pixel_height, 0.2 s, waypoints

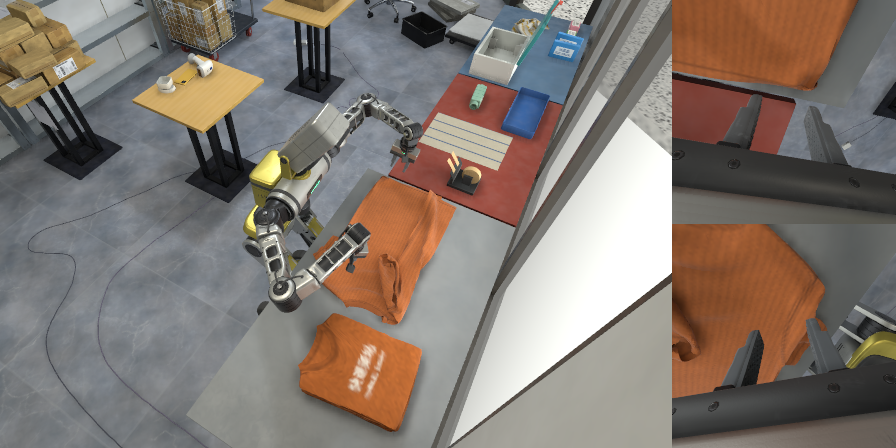R 39 1249 785, -19 97 15, -97 -17 -15, 46. L 283 1276 1286, -14 99 7, -89 -16 43, 46. Base. Camera 1391, 1 80 60, 100 -1 0

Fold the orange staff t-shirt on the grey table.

R337256121513476502503 L393167099500500500500 B500500500
